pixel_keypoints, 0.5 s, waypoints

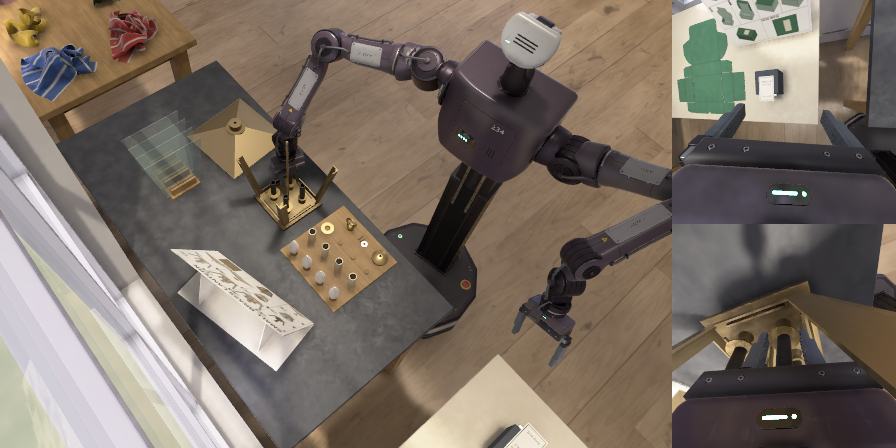R -167 -156 1983, 1 61 79, 90 -35 26, 44. L 499 304 1386, -15 82 55, -54 -54 65, 110. Base. Camera 1725, 7 -47 -88

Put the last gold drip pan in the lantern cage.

R450397495444437495462427496 L714626500677653500717705500 B500500500
